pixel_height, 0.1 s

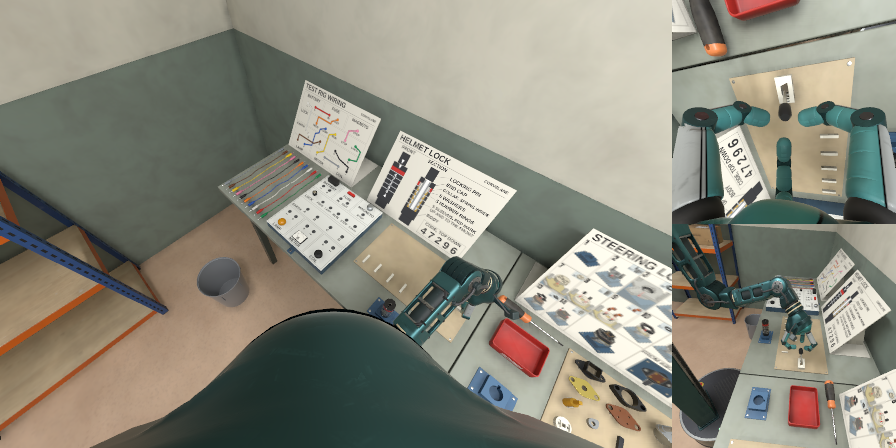R 378 729 246, 18 98 8, -98 19 -9, 36, tips 0 -26 137, 23 13 137, -23 13 136. Base. Camera 833, 0 82 57, 100 0 0

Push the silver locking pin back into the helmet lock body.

R464297088499500500500t500500500i500500500m500500500 B500500500
